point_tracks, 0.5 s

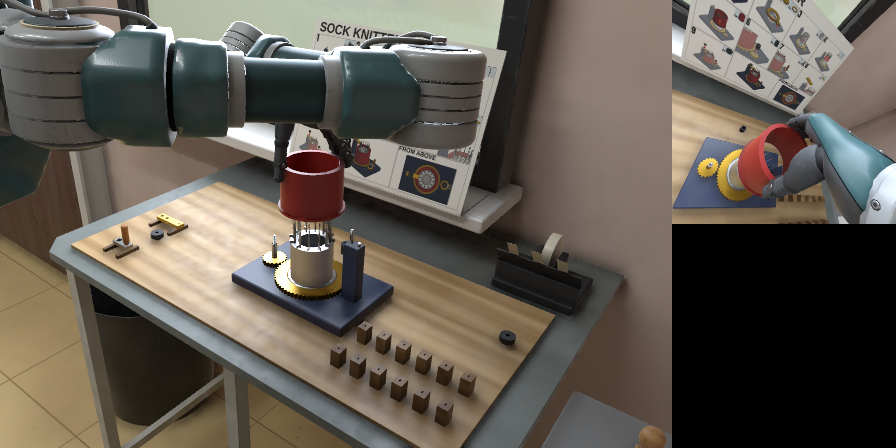R -48 -93 967, 2 86 51, 82 -30 48, 96, tips 15 -2 126, 22 111 121, 4 111 123, -13 106 121, -28 102 104. Base. Camera 636, 4 -88 -48
0: (302.1, 92.5, 0.906)
1: (273.9, 174.3, 0.939)
2: (335.0, 156.1, 0.995)
3: (0.015, -0.002, 0.126)
4: (0.022, 0.111, 0.121)
5: (0.004, 0.111, 0.123)
6: (-0.013, 0.106, 0.121)
7: (-0.028, 0.102, 0.104)
base: (0.000, 0.000, 0.000)

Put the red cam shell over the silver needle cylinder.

0: (304.2, 119.5, 0.932)
1: (279.4, 196.9, 0.968)
2: (332.5, 180.7, 1.018)
3: (0.015, 0.028, 0.127)
4: (0.020, 0.093, 0.126)
5: (0.005, 0.101, 0.124)
6: (-0.011, 0.101, 0.123)
7: (-0.028, 0.103, 0.103)
